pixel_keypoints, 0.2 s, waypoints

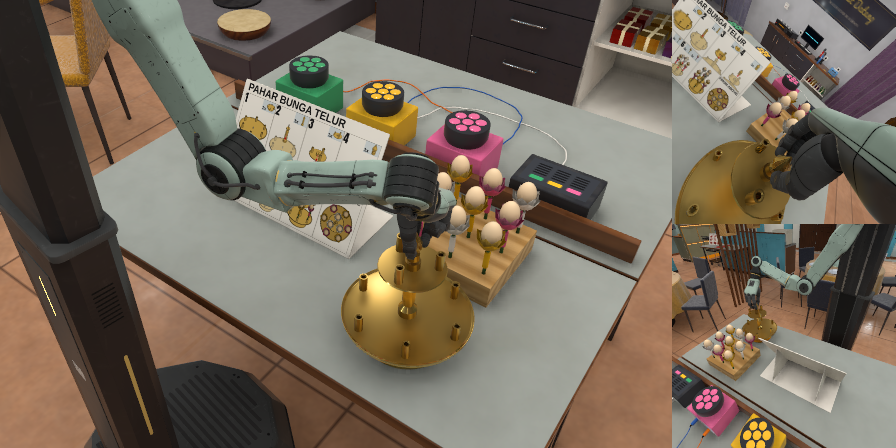R 143 35 1179, 0 75 66, 43 -60 68, 21, tips 20 36 148, 30 77 150, 8 74 150, -13 48 76. Base. Camera 1060, 0 -75 -66

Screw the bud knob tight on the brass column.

R584448501574533506581521496t501507499i500496499m500497499r500500497 B500500500
